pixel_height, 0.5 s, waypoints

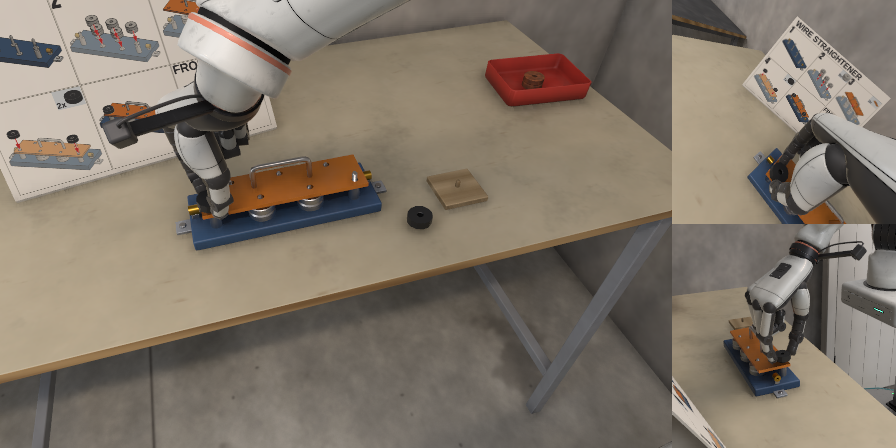R -166 432 474, 0 100 0, -57 0 82, 15, tips 21 41 176, 22 92 178, 10 61 92, -14 58 81, -30 58 74. Camera 507, 0 72 70, 100 0 0

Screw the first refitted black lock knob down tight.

R209193075500532500485t501506498i501490497m500502498r499502499l500501498
